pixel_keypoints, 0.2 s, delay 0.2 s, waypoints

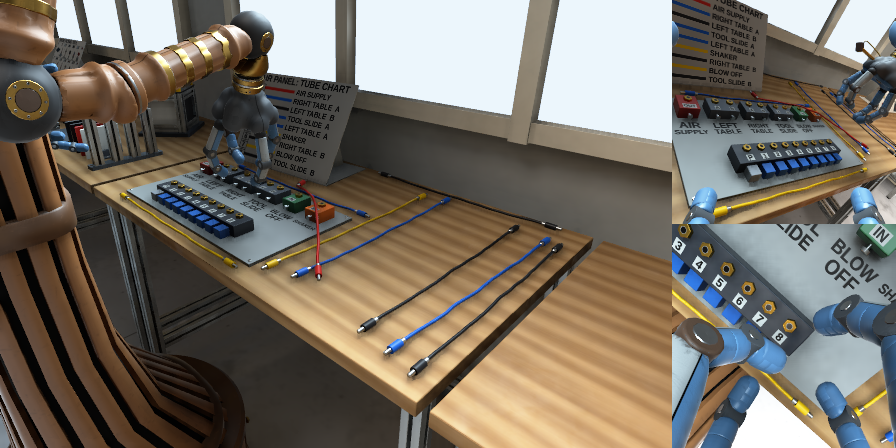R -206 -130 1039, -18 76 63, 61 59 -53, 47, tips 0 -12 164, 45 0 179, 0 55 179, -45 0 179. L -663 -279 1168, 98 -10 16, 4 -71 -70, 195, tips 0 110 179, 110 0 179, 0 -110 179, -110 0 179. Camera 505, 0 -90 -44

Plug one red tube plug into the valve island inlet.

R425341469416409471435433454t500486502i500500500m500499500r500500500 L179335499216269500247384500
